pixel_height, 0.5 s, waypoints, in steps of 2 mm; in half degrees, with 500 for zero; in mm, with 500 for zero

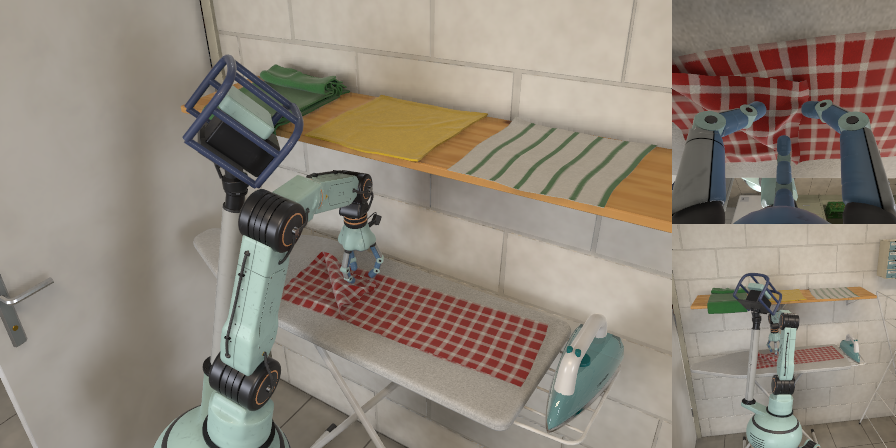R -8 932 1336, 0 100 0, 38 0 -92, 47, tips 0 -32 146, 27 16 147, -27 16 146. Camera 1866, -4 50 86, 100 7 0

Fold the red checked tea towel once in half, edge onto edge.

R357275460500499501501t500500500i501500500m499500501
